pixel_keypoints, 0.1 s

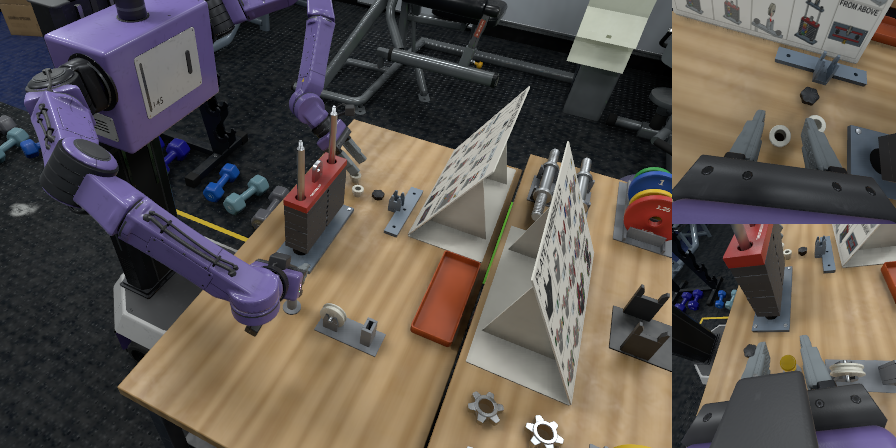R -89 89 1000, 20 -13 97, 96 22 -17, 42. L 58 -165 1375, 65 70 31, -36 64 -68, 48. Base. Camera 1631, 5 -72 -69

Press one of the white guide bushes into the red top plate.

R436586500 L492361500516420500524399500 B500500500
